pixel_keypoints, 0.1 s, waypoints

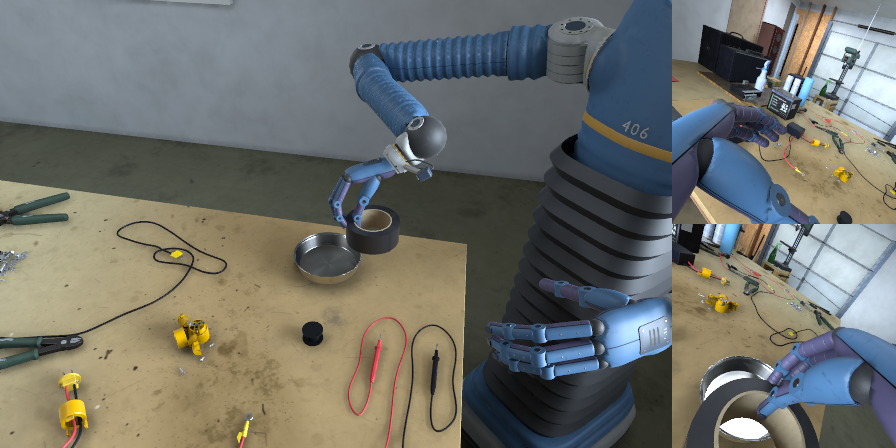R 33 -3 1066, -26 91 33, -97 -23 -12, 13, tips 15 27 145, 24 56 142, 6 54 143, -11 52 138. L 234 104 617, -70 -4 72, 68 -34 65, 116, tips 15 27 139, 23 -111 142, 6 -111 142, -11 -111 137. Camera 749, 0 -80 -60

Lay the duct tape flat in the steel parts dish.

R507422492496502492487499494t503541492i496479490m499483492r500494497 L795649501709588500661662500
